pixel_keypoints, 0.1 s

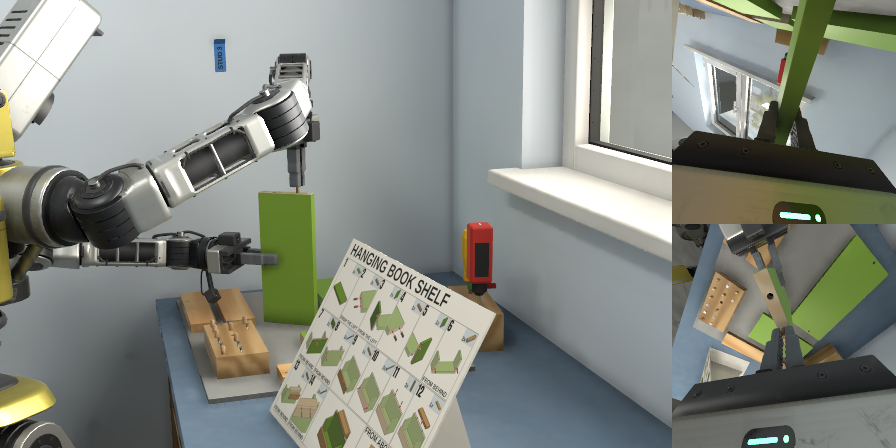R -74 -84 1820, 3 97 22, 44 -21 87, 6. L -121 66 1872, 95 3 -32, 32 -22 92, 18. Base. Camera 613, -3 -98 -22

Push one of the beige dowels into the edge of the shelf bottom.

R459348501459443502464439499 L383544500441547496436551505
